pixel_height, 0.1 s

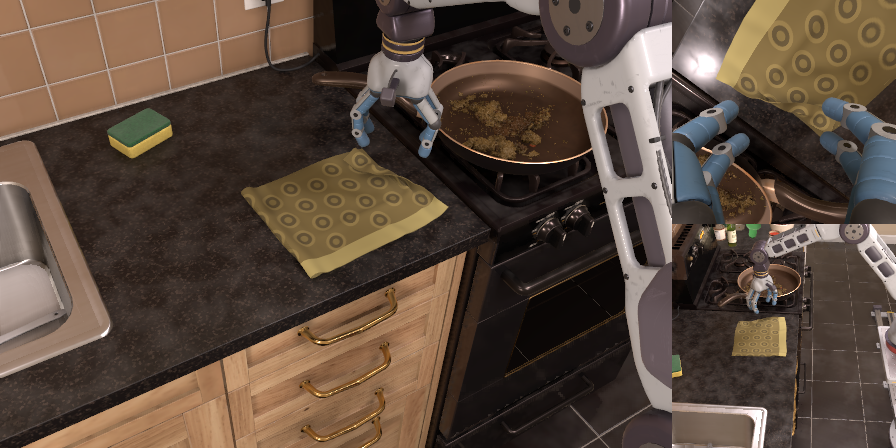R 104 657 881, 0 100 0, -96 0 26, 77, tips 18 -49 146, 18 43 146, -18 45 147, -18 -44 146. Base. Camera 772, 1 69 72, 100 -2 0

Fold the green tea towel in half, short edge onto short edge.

R392143102500469500484t500508500i500492500m500490500r500509500 B500500500
